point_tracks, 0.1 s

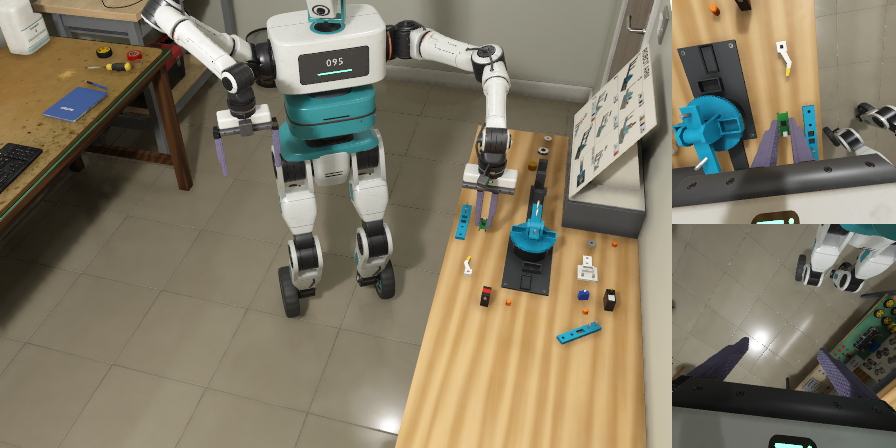R -222 -154 1754, 4 74 67, 98 -17 14, 128. L 394 -8 1775, 4 75 67, -96 -16 24, 19. Base. Camera 2110, -4 -74 -67
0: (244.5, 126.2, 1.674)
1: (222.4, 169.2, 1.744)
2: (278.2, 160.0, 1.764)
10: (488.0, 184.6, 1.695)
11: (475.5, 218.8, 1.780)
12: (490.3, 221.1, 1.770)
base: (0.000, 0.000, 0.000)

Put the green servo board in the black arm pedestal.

0: (244.5, 126.2, 1.674)
1: (222.3, 169.2, 1.744)
2: (278.2, 160.0, 1.764)
10: (490.3, 172.7, 1.669)
11: (481.2, 208.4, 1.751)
12: (488.9, 209.6, 1.747)
